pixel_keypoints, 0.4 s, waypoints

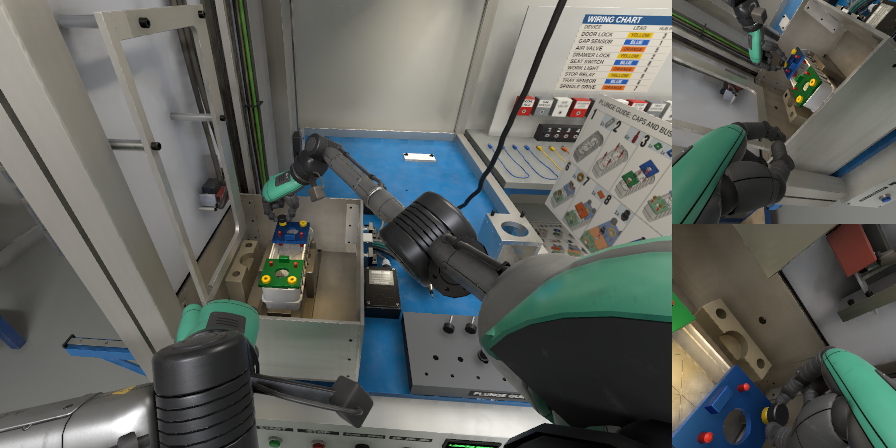R -137 -17 781, -5 63 78, -100 3 -8, 9, tips 15 29 124, 16 61 126, 6 45 62, -10 43 56, -22 41 51. L -134 172 376, -37 70 61, 4 67 -74, 0, tips 33 -78 95, 29 -110 121, 5 -40 64, -10 -37 59, -22 -38 54. Base. Head -36 36. Camera 1437, 2 -80 -60

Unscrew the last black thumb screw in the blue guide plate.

R435437496452489495438487505t500499500i500501500m500500500r500500500l501499501 L407633500387723500391698500t500500500i501501500m500500500r500500501l500500500 B500500500
